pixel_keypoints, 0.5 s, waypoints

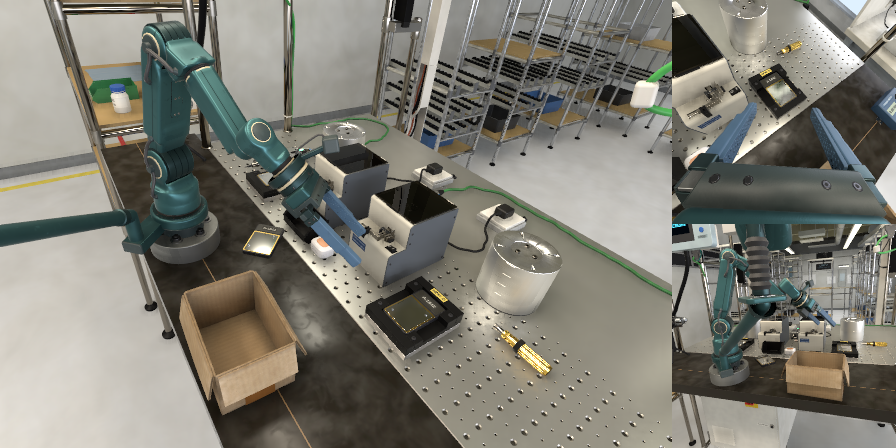R 33 32 643, 66 69 30, -14 50 -85, 80. Camera 578, 8 -80 -60

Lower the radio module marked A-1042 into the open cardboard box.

R535562466554570529590623557
